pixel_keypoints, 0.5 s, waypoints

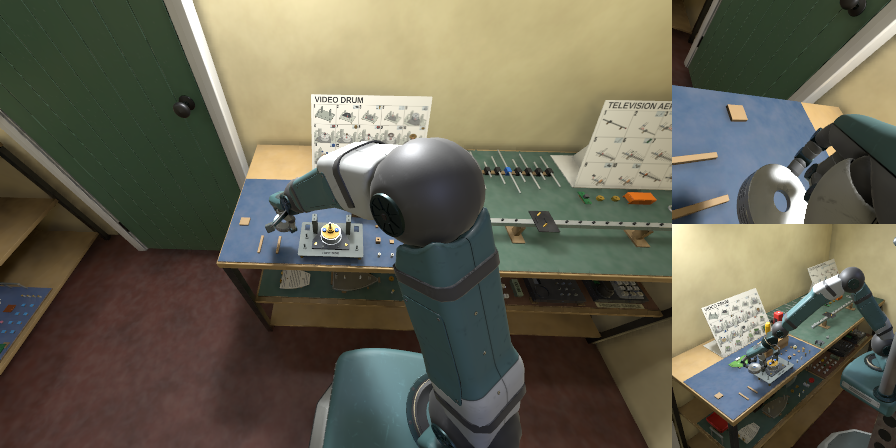R -151 -7 783, -1 59 80, -57 -66 48, 36, tips 15 12 114, 15 81 114, 6 44 63. Base. Head 10 53. Camera 729, 0 -60 -80

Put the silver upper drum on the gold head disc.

R487447488490497492485483486t501510499i502490498m500500500 E499500
